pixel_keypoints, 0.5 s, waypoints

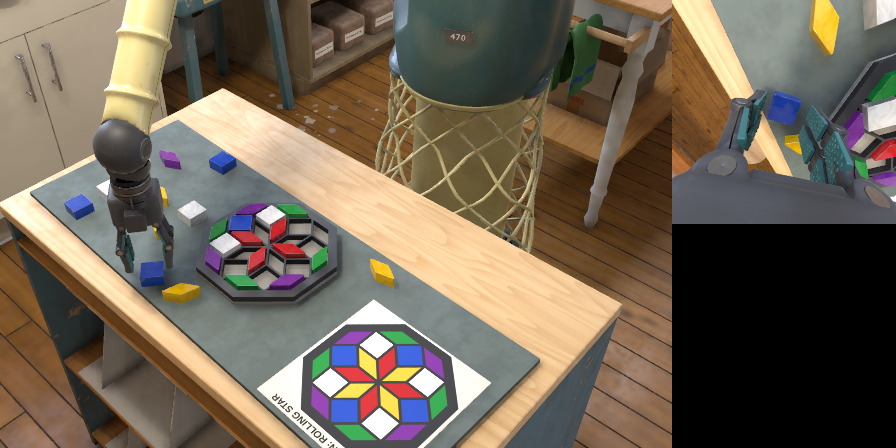R -326 53 1335, 1 75 66, 99 -11 10, 55. Base. Camera 987, -1 -75 -66

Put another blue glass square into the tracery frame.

R303482512 B500500500
